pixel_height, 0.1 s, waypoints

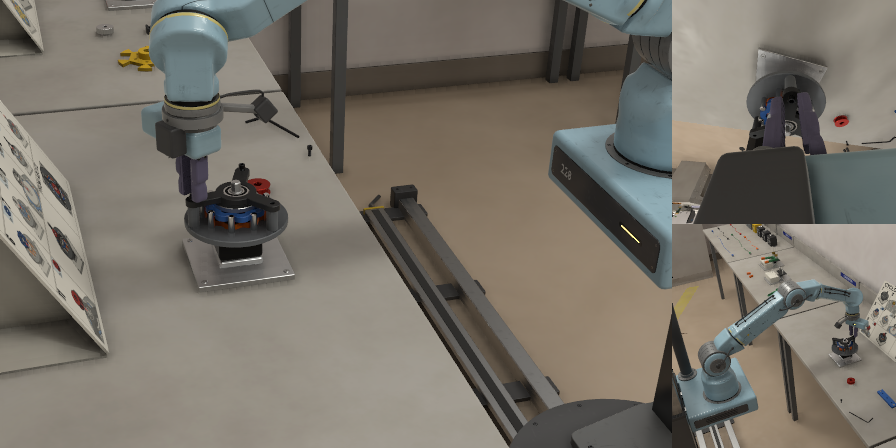R -151 625 1175, 0 100 0, -69 0 72, 14. Base. Camera 743, 1 49 87, 100 -2 0

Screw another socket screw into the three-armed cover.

R197187118500447500500 B500500500
